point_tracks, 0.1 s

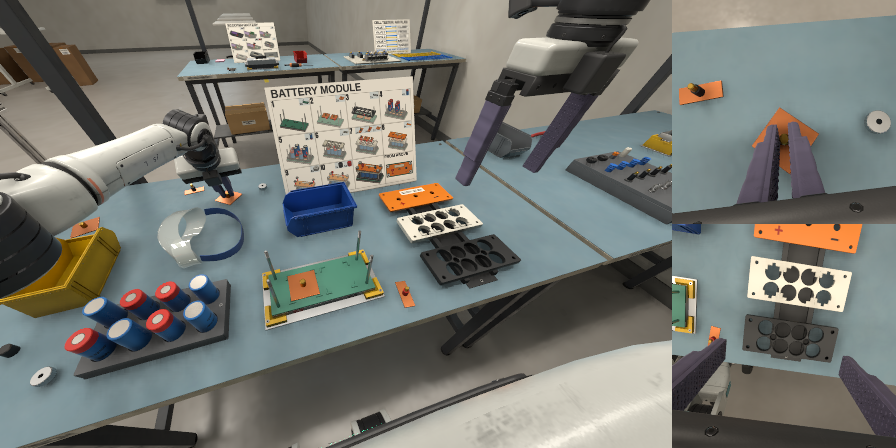R 271 -90 367, 0 70 71, 96 -20 20, 128. L -324 -95 664, -17 31 93, 93 -26 26, 11. Base. Camera 426, 0 -70 -71
0: (550.1, 84.7, 0.282)
1: (461.8, 175.3, 0.353)
2: (535.3, 161.8, 0.382)
10: (211.9, 169.4, 0.552)
11: (231.3, 189.9, 0.668)
12: (220.2, 192.2, 0.660)
base: (0.000, 0.000, 0.000)

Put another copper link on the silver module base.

10: (211.6, 168.7, 0.551)
11: (229.1, 189.8, 0.665)
12: (222.0, 191.3, 0.660)
